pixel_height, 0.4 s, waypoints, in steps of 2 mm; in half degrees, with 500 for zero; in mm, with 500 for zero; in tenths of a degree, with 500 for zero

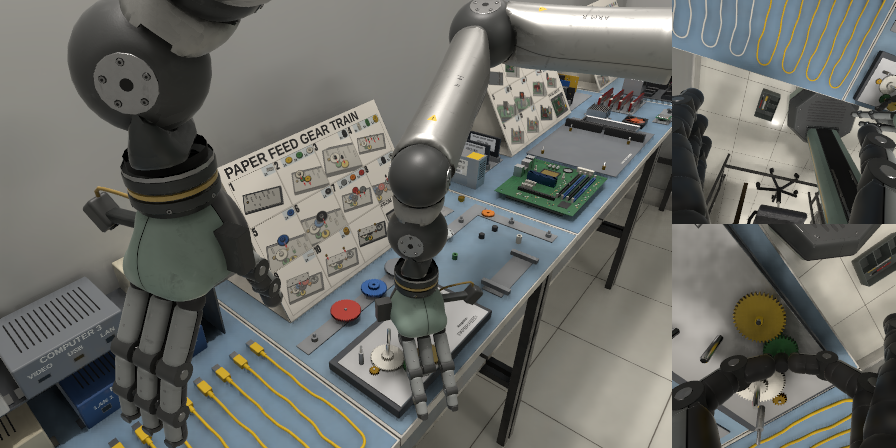R 89 588 504, 1 100 -5, 23 -5 -97, 8, tips 0 -16 129, 23 86 141, 0 10 131, -23 91 139. L -115 305 285, 0 100 0, 49 0 87, 126, tips 0 76 145, 23 -74 147, 0 -74 147, -23 -74 147. Base. Camera 1426, -3 55 84, 100 5 0

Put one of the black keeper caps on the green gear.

R413362418500500500492t500503499i500500500m500496498r500501500 L217345560500500500500 B500500500
